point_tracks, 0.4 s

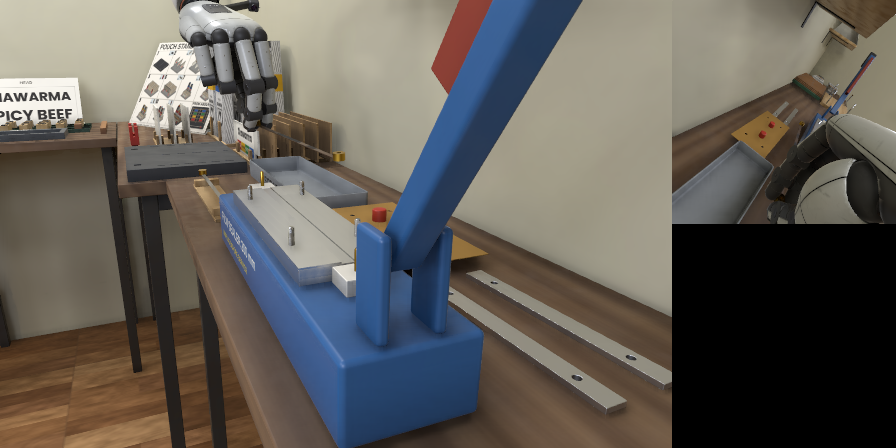R -125 -162 772, 18 97 16, 51 5 -86, 0, tips 22 58 175, 34 78 178, 8 77 177, -14 61 80, -31 59 72. Base. Camera 205, 0 -95 -31
0: (236.8, 36.0, 0.752)
1: (250.7, 117.9, 0.781)
2: (255.6, 116.3, 0.763)
3: (0.022, 0.058, 0.175)
4: (0.034, 0.078, 0.178)
5: (0.008, 0.077, 0.177)
6: (-0.014, 0.061, 0.080)
7: (-0.031, 0.059, 0.072)
base: (0.000, 0.000, 0.000)

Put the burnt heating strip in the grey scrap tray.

0: (243.4, 39.3, 0.799)
1: (257.6, 116.2, 0.830)
2: (262.2, 114.8, 0.813)
3: (0.024, 0.074, 0.169)
4: (0.032, 0.068, 0.174)
5: (0.008, 0.071, 0.173)
6: (-0.015, 0.061, 0.080)
